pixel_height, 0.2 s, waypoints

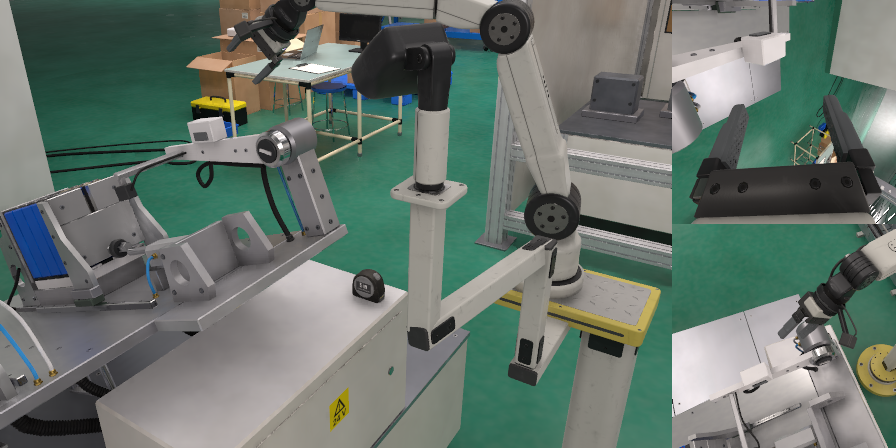R -178 221 1195, -67 67 32, -60 -74 28, 67. Camera 1122, -1 43 90, 100 3 0

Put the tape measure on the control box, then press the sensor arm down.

done
